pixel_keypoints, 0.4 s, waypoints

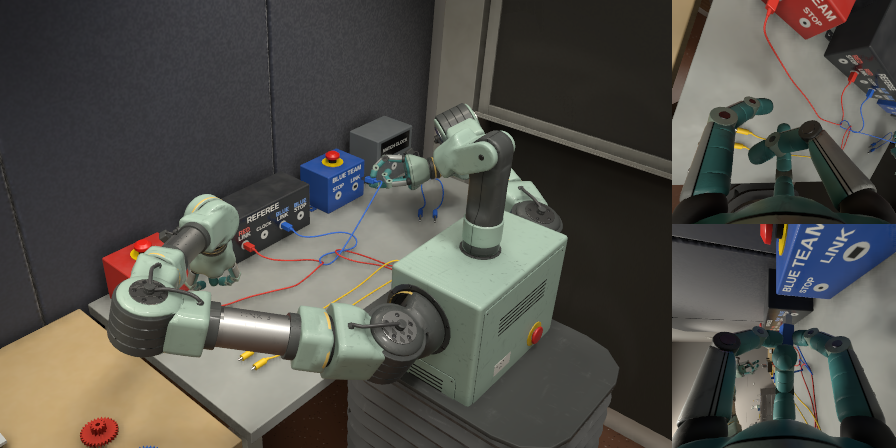R 99 -119 1922, -98 19 0, 19 97 17, 15, tips 0 -10 138, 10 13 145, 18 -10 95. L -253 107 1464, -15 48 86, -26 -86 43, 33, tips 0 -29 102, 20 -11 147, -19 -11 147. Base. Camera 1027, 1 -85 -53

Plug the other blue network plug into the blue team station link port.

R582421505538428506539438504t500508495i492488494m500499500 L380532505377556503381588505t500501499i500500500m500500500 B500470498
